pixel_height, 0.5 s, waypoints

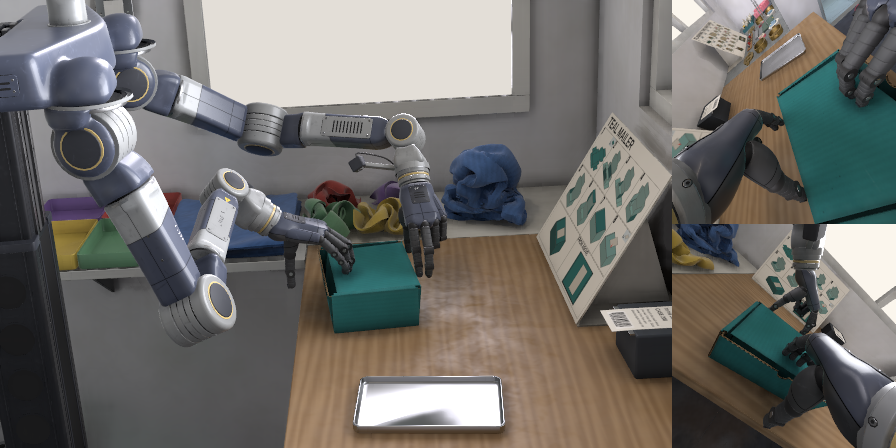R -71 738 1765, 25 97 3, 96 -25 9, 92, tips 11 -13 122, 21 94 125, 4 95 125, -13 89 121, -28 93 108. L 104 737 1797, 0 100 0, -17 0 99, 96, tips 15 12 123, 24 -106 124, 7 -106 125, -10 -40 66, -21 -39 59. Base. Camera 810, -2 34 94, 100 6 0

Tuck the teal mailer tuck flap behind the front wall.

R319271070500500503499t500500500i500499500m500499501r500500500l500501500 L412258072500500500500t500500500i500501501m500500500r500500500l500500500 B500500500
